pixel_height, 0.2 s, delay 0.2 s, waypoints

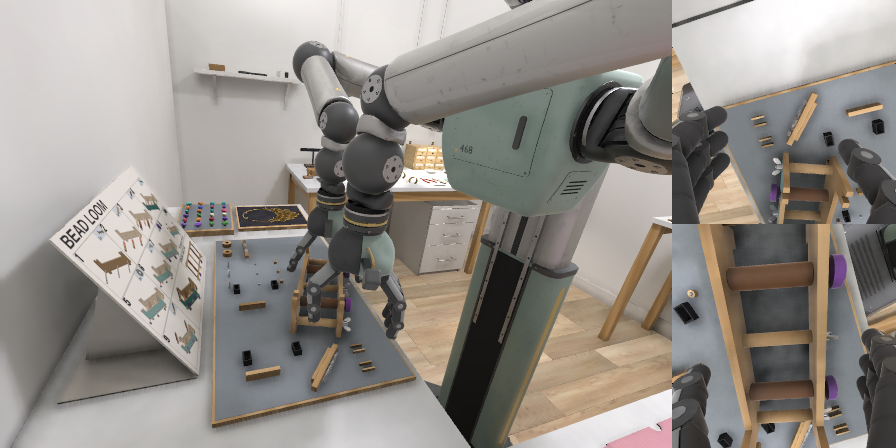R 8 356 629, 0 100 0, 100 0 -1, 126, tips 0 -76 145, 23 74 147, 0 74 147, -23 74 147. L 52 306 401, 0 100 0, -100 0 2, 97, tips 0 58 145, 23 -57 147, 0 -57 147, -23 -57 146. Camera 456, 3 37 93, 100 -9 0

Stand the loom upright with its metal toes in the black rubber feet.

R323278071500500500500t500500500i500501500m500499500r500500500 L352314150500500500499t500500500i500501500m500500500r500500500
